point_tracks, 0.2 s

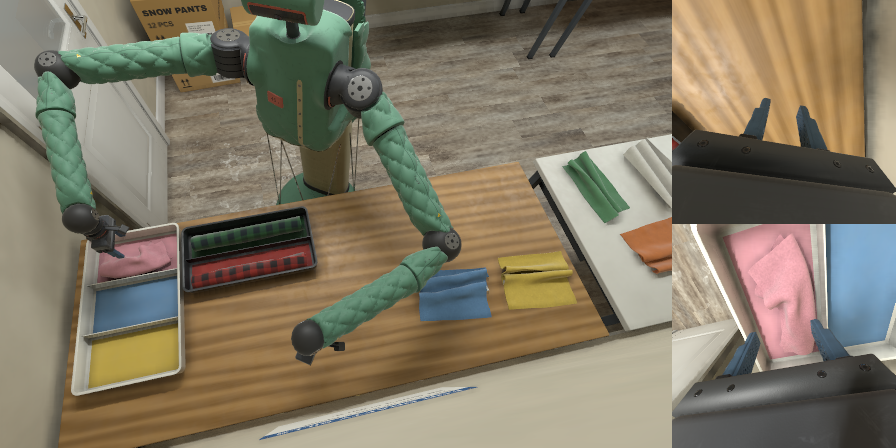R -749 73 1209, 0 42 91, 21 89 -41, 72. L -73 384 1090, 0 43 90, -38 84 -40, 38. Base. Camera 1272, 1 -43 -90
0: (98.3, 229.9, 1.100)
1: (120.0, 232.0, 1.228)
2: (118.8, 256.1, 1.190)
10: (309.4, 341.0, 0.981)
11: (308.0, 354.7, 1.078)
12: (315.5, 336.7, 1.101)
base: (0.000, 0.000, 0.000)

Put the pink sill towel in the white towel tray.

0: (100.5, 232.8, 1.094)
1: (121.8, 234.6, 1.221)
2: (121.2, 258.8, 1.183)
10: (309.5, 340.9, 0.980)
11: (308.0, 354.7, 1.077)
12: (315.5, 336.6, 1.100)
base: (0.002, -0.001, -0.016)
